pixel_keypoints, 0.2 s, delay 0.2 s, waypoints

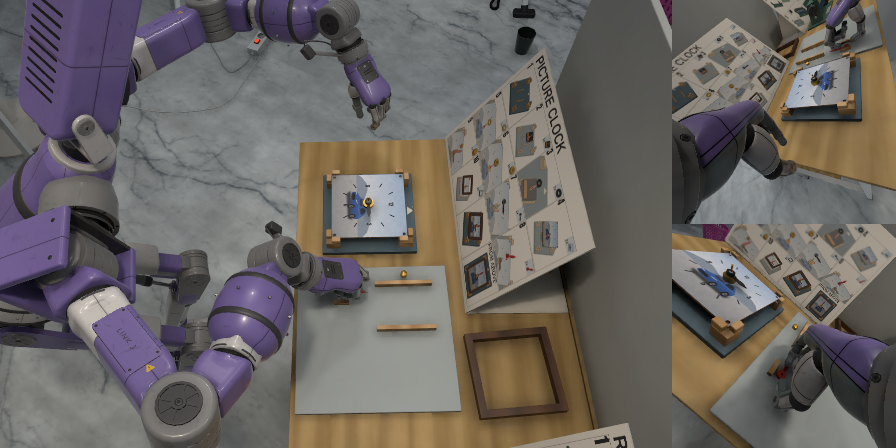R 9 127 1118, 3 50 86, 98 -17 6, 13, tips 17 27 107, 17 66 108, 6 44 74, -10 40 66. L 66 -225 1246, 4 51 86, -64 -65 41, 16, tips 15 -25 125, 15 -68 125, 6 -43 74, -10 -41 66. Base. Camera 1043, -4 -50 -86

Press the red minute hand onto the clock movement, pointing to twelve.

R502558506497600506511597505t501504500i500496499m501500499r500500499 L530282499525336499534349501t500499500i500500500m500500500r500500499 B500501500
